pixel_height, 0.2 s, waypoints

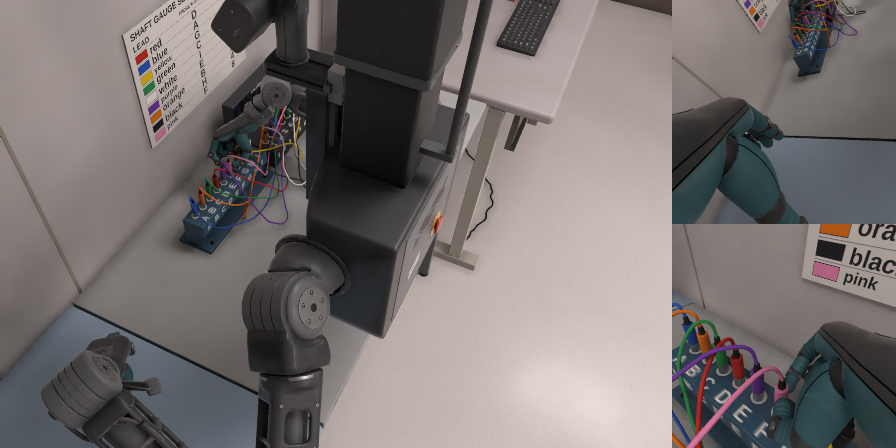R -226 1042 1069, -5 88 -48, -100 -1 9, 2, tips 19 34 106, 19 57 107, 7 46 62, -10 43 56. L -305 920 447, 0 100 0, 24 0 -97, 96, tips 15 12 123, 21 -106 124, 4 -106 125, -13 -107 122. Base. Camera 1148, 3 76 65, 100 -3 0

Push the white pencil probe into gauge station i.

R229153154499500500511t499494500i498511500m500497514r500496510 L127382228500500500500 B500500500
